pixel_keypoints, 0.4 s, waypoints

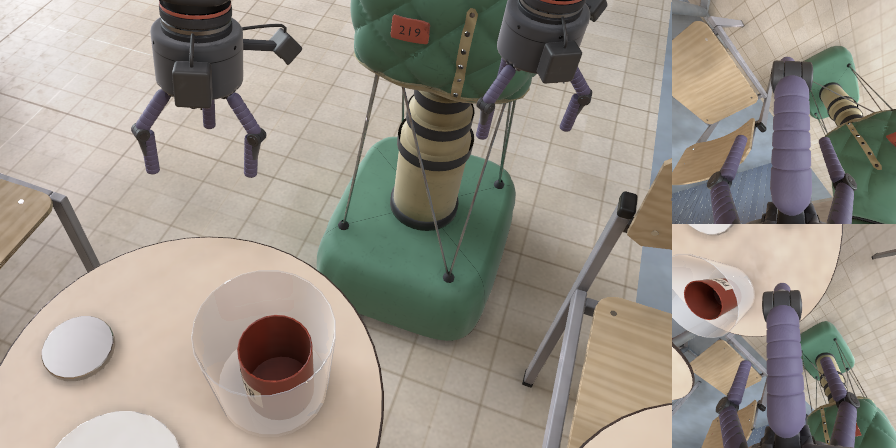R -140 -72 670, -9 74 67, -89 -36 28, 100. L 213 -128 746, -1 63 78, -93 -30 23, 102. Camera 1436, 1 -63 -78

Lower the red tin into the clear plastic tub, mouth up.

done
